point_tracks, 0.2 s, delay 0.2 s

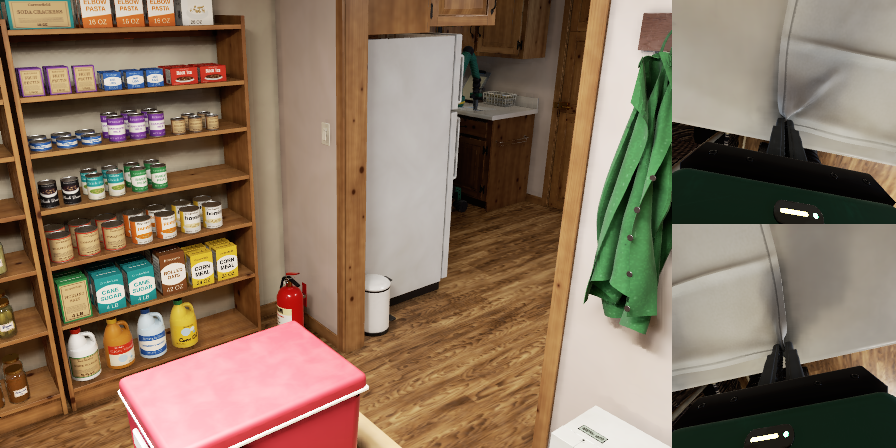R 1279 -1058 5508, 2 94 35, 57 28 -77, 7. L 1139 -1127 5695, 2 94 35, 57 28 -77, 3. Base. Camera 944, -1 -94 -34
0: (475.0, 94.7, 5.466)
1: (473.1, 107.7, 5.518)
2: (475.4, 108.1, 5.497)
10: (455.6, 91.6, 5.652)
11: (455.8, 104.5, 5.686)
12: (454.1, 104.2, 5.703)
base: (0.000, 0.000, 0.000)

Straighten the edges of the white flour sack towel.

0: (475.2, 95.7, 5.457)
1: (471.9, 108.5, 5.520)
2: (476.6, 109.3, 5.476)
10: (454.2, 92.3, 5.657)
11: (455.5, 105.5, 5.678)
12: (451.4, 104.8, 5.720)
